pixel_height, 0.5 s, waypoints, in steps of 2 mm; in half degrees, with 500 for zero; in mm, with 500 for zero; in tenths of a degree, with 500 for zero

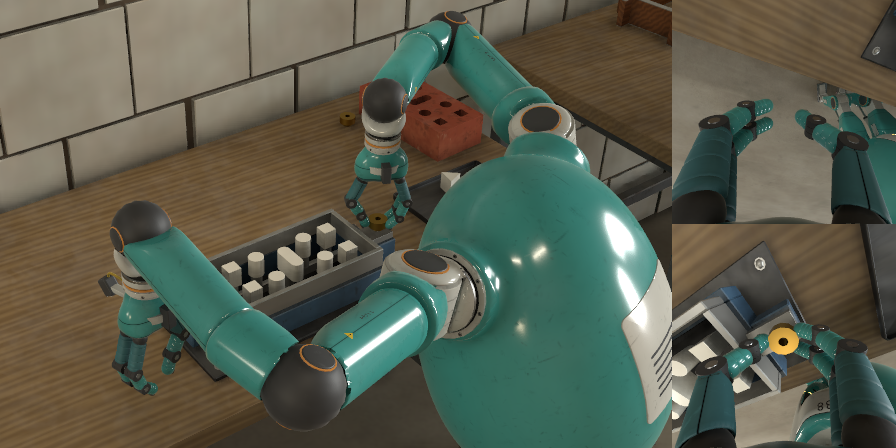R 96 1116 1598, 0 100 1, 98 0 18, 25, tips 0 -24 145, 12 19 147, -12 17 146. L -219 1029 1106, 1 100 0, 62 0 78, 24, tips 0 21 146, 12 -20 146, -12 -20 147. Base. Camera 2059, 1 58 82, 100 -2 0

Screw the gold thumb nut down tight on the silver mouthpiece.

R377217472499622501485t500506498i500494498m500495498 L156372515500500500500t500500499i500499499m500499499 B500500500
